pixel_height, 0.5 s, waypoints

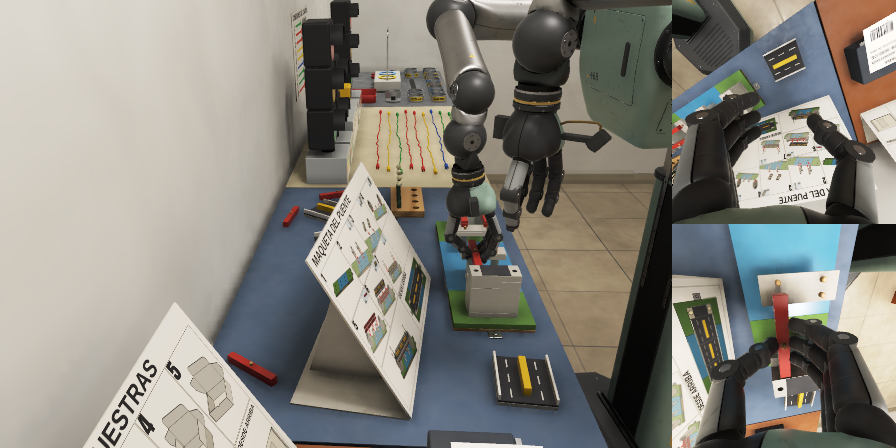R 257 525 973, 15 99 -1, 99 -15 -6, 9, tips 0 -14 144, 23 13 146, 0 12 146, -23 11 146. L 259 333 735, 0 100 0, -62 0 -78, 54, tips 0 36 145, 23 -36 147, 0 -35 146, -23 -35 146. Base. Camera 636, -1 43 90, 100 3 0

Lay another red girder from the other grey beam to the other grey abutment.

R474252105500500500491t500514494i500493497m500493497r500491496 L522209303500500500501t500501500i500500500m500499500r500500500
